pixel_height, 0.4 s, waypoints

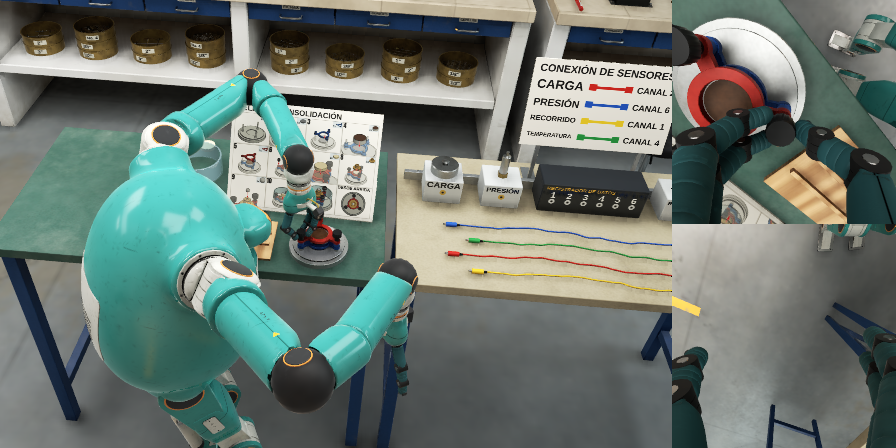R 144 1098 838, 0 100 0, -42 0 91, 126, tips 0 -75 146, 12 74 147, -12 74 147. L -44 1177 1297, 2 100 1, -77 3 -64, 16, tips 0 16 145, 12 -17 147, -12 -16 146. Base. Camera 1260, 3 66 75, 100 -4 0

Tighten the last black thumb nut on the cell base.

R384358162i500500500m500500500 L300231083500581499485t500492497i500507498m500505498 B500500500
